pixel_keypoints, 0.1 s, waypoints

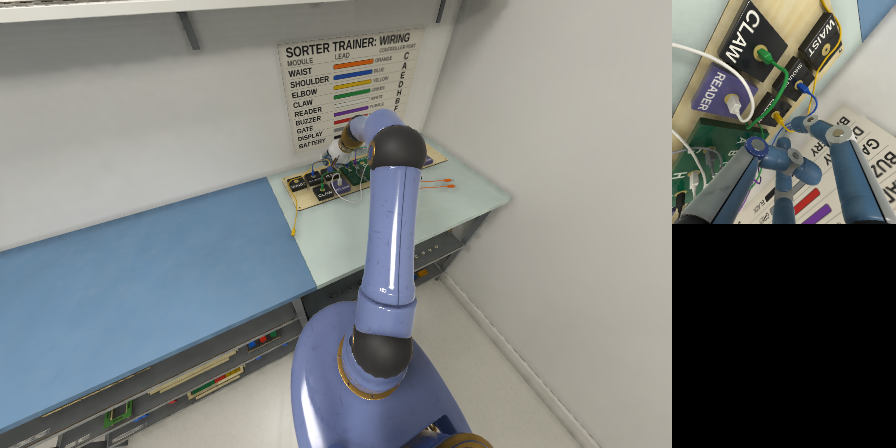R -19 -240 893, -35 17 92, -47 -88 -2, 26, tips 0 28 102, 15 9 147, -15 8 146. Base. Camera 654, 0 -64 -77

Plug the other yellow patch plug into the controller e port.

R493384452490422451487410463t500500499i500500500m500500500 B500499500
